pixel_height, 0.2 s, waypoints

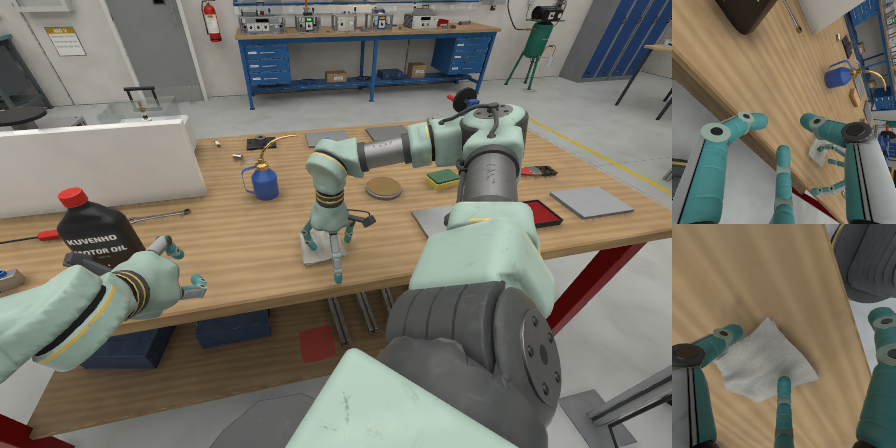R -14 511 498, -1 100 0, -74 -1 -67, 117, tips 0 -60 147, 86 49 137, -36 21 146. L -276 395 327, -10 64 76, -9 -77 64, 43, tips 0 30 146, 25 -15 147, -25 -15 146. Camera 538, 0 65 76, 100 0 0

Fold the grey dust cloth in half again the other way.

R328252018499500501501t500499500i500500500m500500500 L178271143500500500501t500501500i500500500m500500500
